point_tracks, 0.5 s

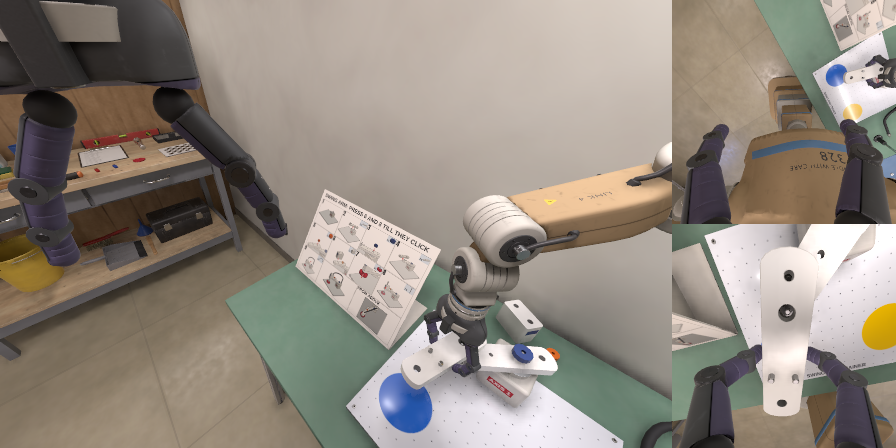R 219 258 509, 1 81 58, 44 52 -73, 43, tips 0 -30 146, 0 30 146. L -122 8 190, 0 82 58, 98 -13 18, 126, tips 0 75 146, 0 -74 147. Base. Camera 663, 0 -81 -58
0: (460.5, 315.2, 0.439)
1: (432.6, 337.9, 0.532)
2: (456.5, 365.8, 0.485)
3: (0.000, -0.030, 0.146)
4: (0.000, 0.030, 0.146)
10: (80.9, 34.8, 0.121)
11: (272.4, 221.3, 0.204)
12: (59.8, 247.4, 0.177)
13: (0.000, 0.075, 0.146)
14: (0.000, -0.074, 0.147)
base: (0.000, 0.000, 0.000)

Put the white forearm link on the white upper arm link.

0: (459.4, 318.3, 0.443)
1: (434.4, 343.4, 0.530)
2: (452.6, 364.7, 0.495)
3: (0.000, -0.005, 0.137)
4: (0.000, -0.006, 0.132)
10: (80.8, 34.9, 0.121)
11: (272.3, 221.4, 0.204)
12: (59.7, 247.4, 0.177)
